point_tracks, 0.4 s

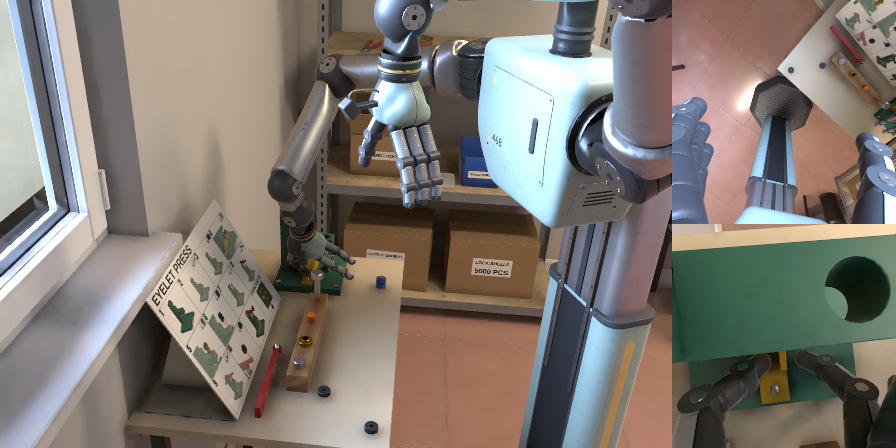R -58 115 1713, 13 62 77, 98 2 -18, 21, tips 0 -21 144, 23 98 133, 0 18 147, -23 98 133. L 83 -73 1002, -2 88 47, -50 -41 76, 126, tips 0 76 145, 23 -74 147, 0 -74 147, -23 -74 147. Base. Camera 944, 1 -88 -47
0: (304.4, 239.7, 1.620)
1: (304.1, 268.2, 1.716)
2: (320.0, 268.6, 1.709)
3: (0.000, -0.021, 0.144)
4: (0.023, 0.098, 0.133)
5: (0.000, 0.018, 0.147)
6: (-0.023, 0.098, 0.133)
10: (396.7, 94.8, 0.946)
11: (364.9, 157.1, 1.057)
12: (421.2, 192.5, 0.946)
13: (0.000, 0.076, 0.145)
14: (0.023, -0.074, 0.147)
15: (0.000, -0.074, 0.147)
16: (-0.023, -0.074, 0.147)
base: (0.000, 0.000, 0.000)

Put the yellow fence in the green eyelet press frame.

0: (303.2, 238.0, 1.613)
1: (299.9, 266.6, 1.711)
2: (322.2, 267.2, 1.700)
3: (0.000, -0.035, 0.146)
4: (0.023, 0.102, 0.129)
5: (0.000, 0.025, 0.147)
6: (-0.023, 0.102, 0.129)
10: (396.4, 94.8, 0.946)
11: (364.6, 157.1, 1.058)
12: (420.9, 192.5, 0.947)
